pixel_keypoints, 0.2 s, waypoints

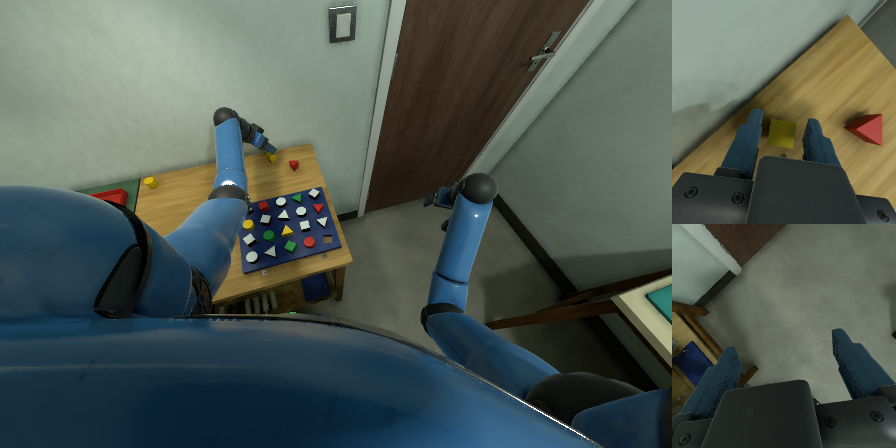R 349 -60 733, 11 8 99, 97 22 -13, 94. L -277 -312 916, 30 6 95, 82 50 -28, 43. Base. Camera 1486, 0 -50 -87

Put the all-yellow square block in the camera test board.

L414374523439397521427387520 B500500500
